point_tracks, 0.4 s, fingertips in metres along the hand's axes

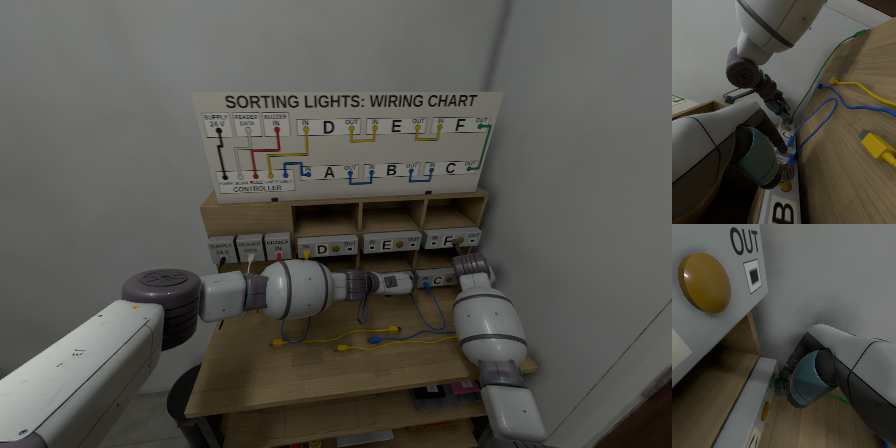R 488 216 934, -9 48 87, 99 -1 11, 0, tips 21 46 152, 24 72 154, 9 56 78. L 230 230 865, 34 34 88, -92 33 23, 11, tips 22 -36 153, 24 -80 155, 9 -55 93. Base. Head 0 29. Camera 695, 0 -88 -48
0: (482.9, 269.9, 0.830)
1: (461.0, 280.1, 0.933)
2: (466.0, 279.9, 0.935)
3 thumb: (0.021, 0.046, 0.152)
4 index: (0.024, 0.072, 0.154)
5 middle: (0.009, 0.056, 0.078)
10: (396.0, 284.3, 0.760)
11: (396.1, 289.6, 0.869)
12: (404.6, 287.3, 0.861)
13 thumb: (0.022, -0.036, 0.153)
14 index: (0.024, -0.080, 0.155)
15 middle: (0.009, -0.055, 0.093)
base: (0.000, 0.000, 0.000)
head: (-0.001, 0.501)

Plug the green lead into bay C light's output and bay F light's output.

0: (480.4, 269.2, 0.839)
1: (458.9, 279.4, 0.942)
2: (463.8, 279.2, 0.944)
3 thumb: (0.024, 0.074, 0.141)
4 index: (0.030, 0.044, 0.142)
10: (395.8, 284.2, 0.762)
11: (395.9, 289.6, 0.871)
12: (404.4, 287.3, 0.863)
14 index: (0.023, -0.079, 0.155)
